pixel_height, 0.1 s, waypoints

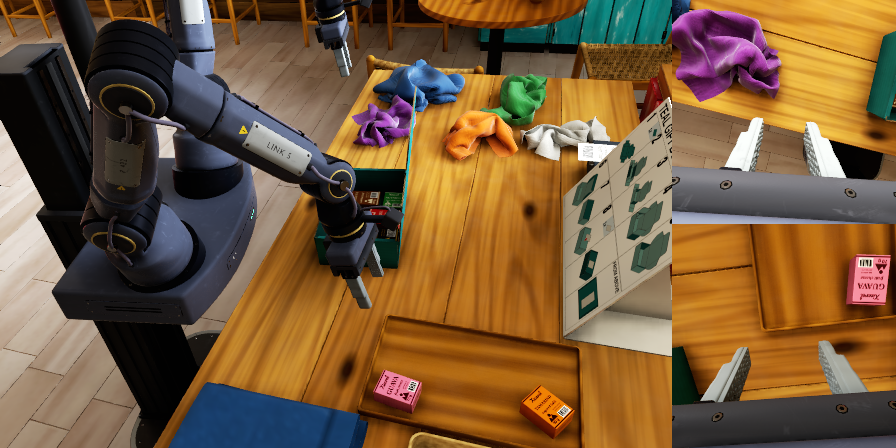R -1 687 678, 25 97 -8, -32 0 -95, 66. L -26 568 1318, 17 98 -2, -13 0 -99, 40. Base. Camera 808, -5 63 78, 100 9 0

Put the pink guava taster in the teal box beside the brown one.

R377309117500497500500 L344066240500500499500 B500500500
